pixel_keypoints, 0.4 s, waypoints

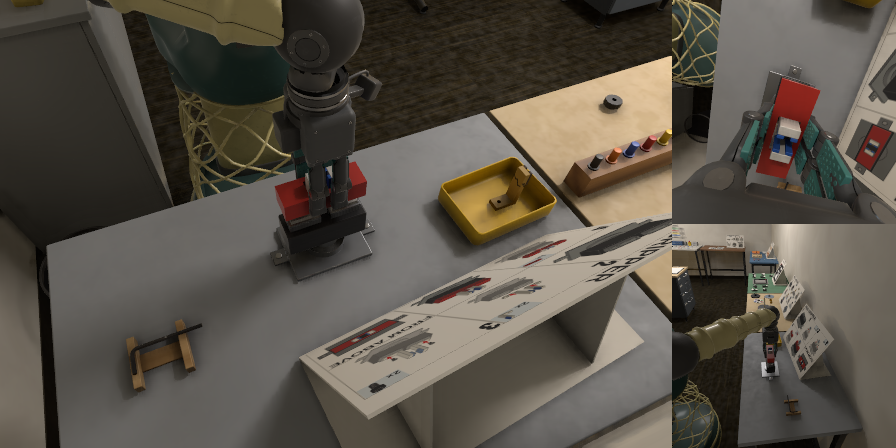R -19 -49 610, -1 58 82, 39 75 -53, 37. Camera 601, 0 -58 -81

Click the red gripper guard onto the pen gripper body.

R482353526483447505488463537
